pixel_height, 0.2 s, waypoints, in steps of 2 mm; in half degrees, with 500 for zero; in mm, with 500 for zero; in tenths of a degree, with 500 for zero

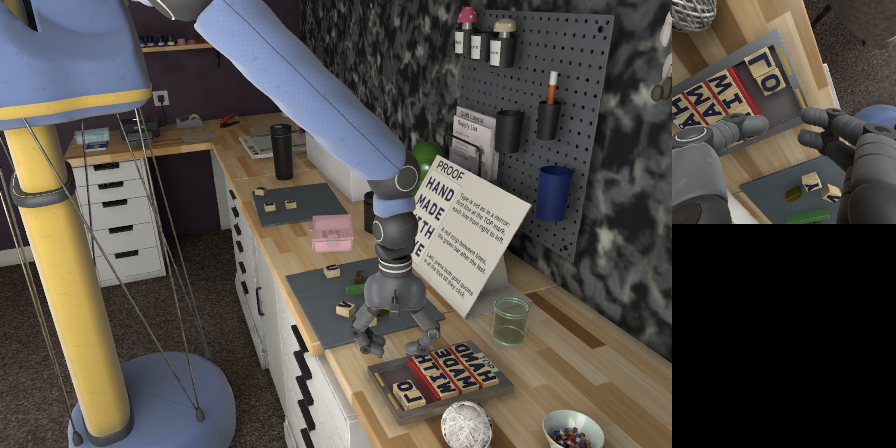R 88 643 819, 0 100 0, -99 0 17, 36, tips 0 -30 159, 15 29 160, -15 29 160. Base. Camera 1460, -2 41 91, 100 4 0

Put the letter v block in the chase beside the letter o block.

R381335409501580500499t500500500i500500500m500500501 B500500500
